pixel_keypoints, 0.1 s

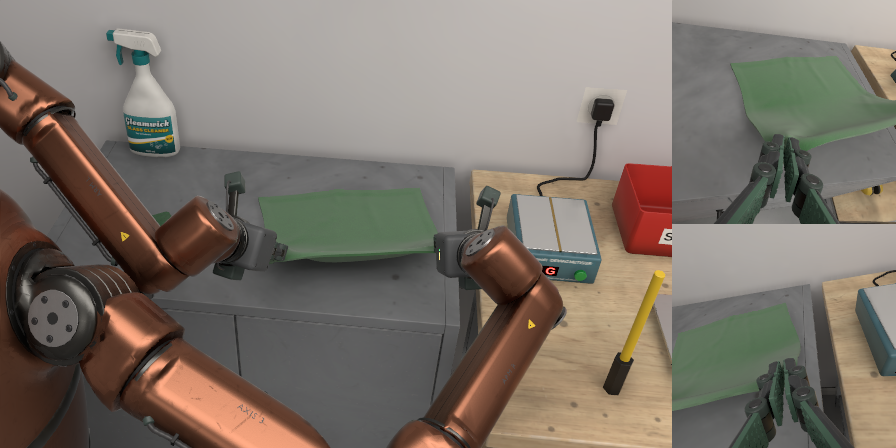R 177 30 1201, -11 -7 99, 99 -5 11, 4. L -97 41 1175, 28 11 95, 92 27 -30, 4. Camera 897, 2 -77 -64

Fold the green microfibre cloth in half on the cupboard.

R634494465603493469622490469 L408484465443506469432500468
